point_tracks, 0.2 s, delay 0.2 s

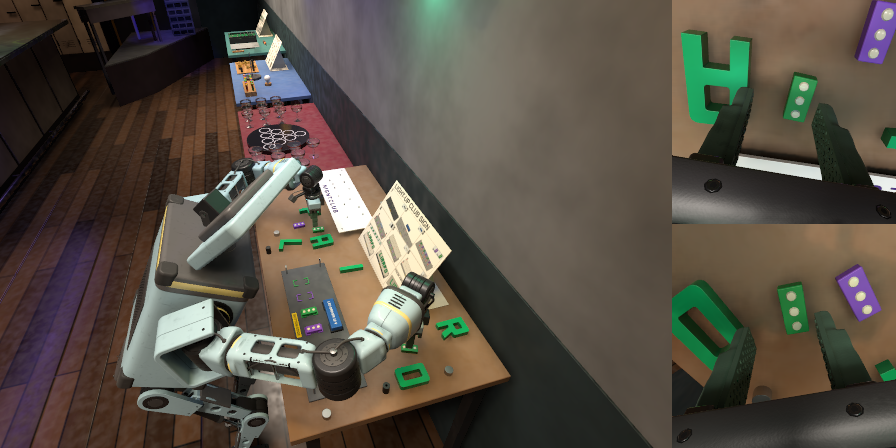R 215 332 1084, 1 79 61, 10 -61 78, 46. L -92 -17 1534, 1 79 62, -22 -60 77, 46. Base. Camera 1018, -2 -78 -62
0: (412.5, 309.3, 1.011)
1: (408.3, 345.2, 1.059)
2: (407.1, 326.2, 1.110)
10: (311.5, 194.9, 1.460)
11: (311.7, 214.3, 1.559)
12: (314.3, 223.6, 1.508)
base: (0.000, 0.000, 0.000)

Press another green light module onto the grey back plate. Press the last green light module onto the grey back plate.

0: (413.9, 313.6, 1.027)
1: (409.9, 348.8, 1.075)
2: (408.9, 329.9, 1.126)
10: (312.0, 195.1, 1.498)
11: (312.3, 214.0, 1.598)
12: (314.8, 223.1, 1.547)
